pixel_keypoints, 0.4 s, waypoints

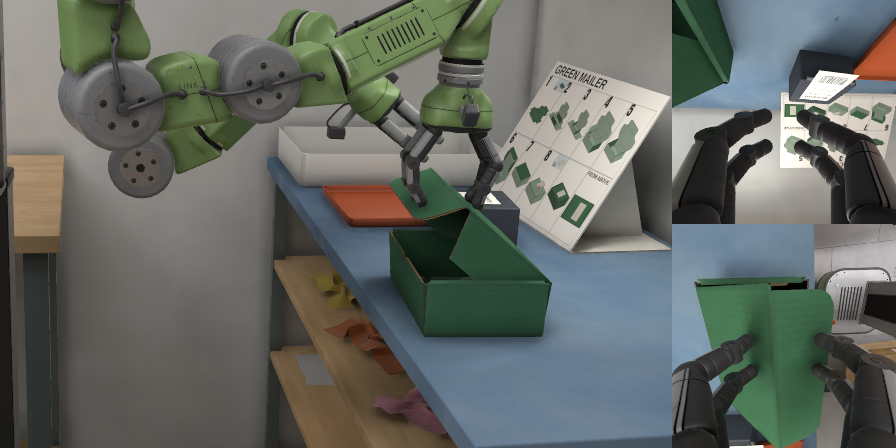R 149 -39 1500, -8 96 26, -99 -4 -15, 61, tips 18 -38 147, 18 39 146, -18 38 147, -18 -37 147. L 137 -127 1748, 71 59 38, -26 -29 92, 24, tips 19 20 147, 18 -20 147, -18 -20 147, -18 20 146. Base. Camera 531, 5 -96 -27

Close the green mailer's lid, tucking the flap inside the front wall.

R619323500636457500582454500t500500500i500500500m500500500r500500500 L587276496622369491628377492t500500500i500500500m500500500r500501500 B500500500
